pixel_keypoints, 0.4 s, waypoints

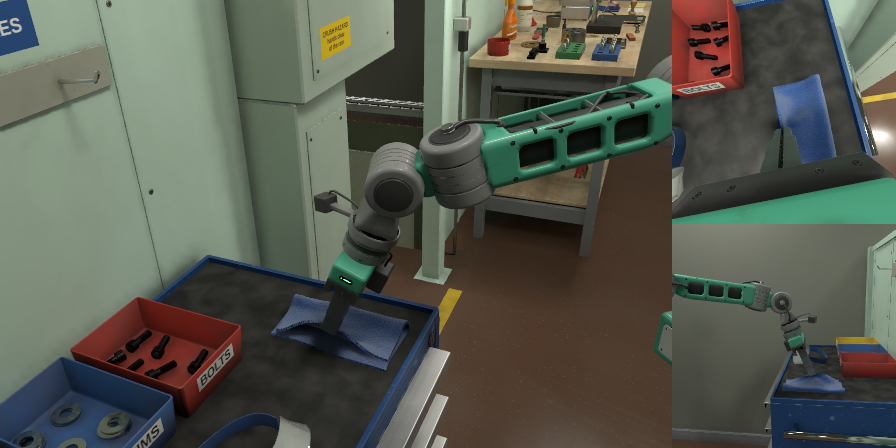R -5 144 902, -30 76 58, 38 -46 80, 3. Camera 1564, -6 -88 -48

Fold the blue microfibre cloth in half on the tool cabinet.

R516576495488666501494656497
